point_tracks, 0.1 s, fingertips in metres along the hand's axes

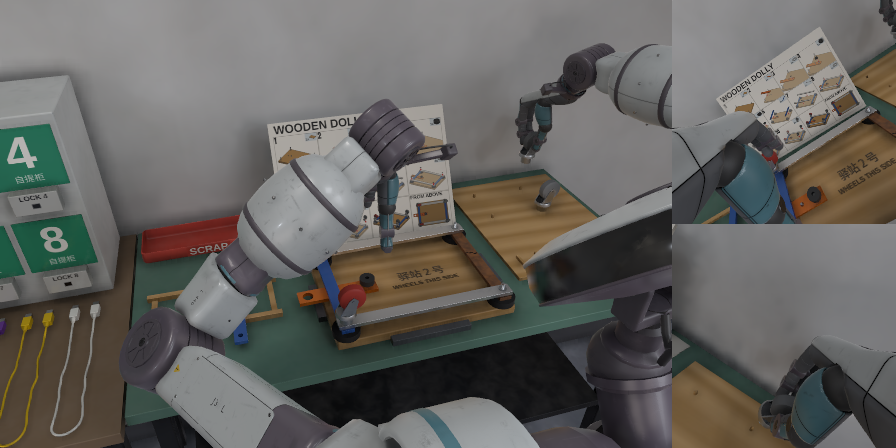R 493 -211 1365, 2 82 57, -29 -54 79, 21, tips 22 35 153, 29 77 155, 6 77 155. L 69 -7 988, 3 82 57, 25 55 -80, 119, tips 21 14 152, 30 -130 154, 6 -130 154. Base. Camera 771, -3 -82 -57
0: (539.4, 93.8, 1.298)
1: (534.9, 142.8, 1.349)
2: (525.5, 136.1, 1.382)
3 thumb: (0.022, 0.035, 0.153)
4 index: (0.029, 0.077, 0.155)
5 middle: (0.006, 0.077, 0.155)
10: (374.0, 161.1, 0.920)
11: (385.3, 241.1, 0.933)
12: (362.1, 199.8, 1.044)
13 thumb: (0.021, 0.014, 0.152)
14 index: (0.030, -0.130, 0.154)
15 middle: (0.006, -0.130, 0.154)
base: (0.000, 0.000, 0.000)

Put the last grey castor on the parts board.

0: (536.7, 105.9, 1.320)
1: (530.8, 152.4, 1.378)
2: (525.3, 147.9, 1.399)
3 thumb: (0.023, 0.063, 0.144)
4 index: (0.029, 0.058, 0.148)
5 middle: (0.006, 0.067, 0.151)
10: (374.1, 161.1, 0.920)
11: (385.3, 241.1, 0.933)
12: (362.1, 199.8, 1.044)
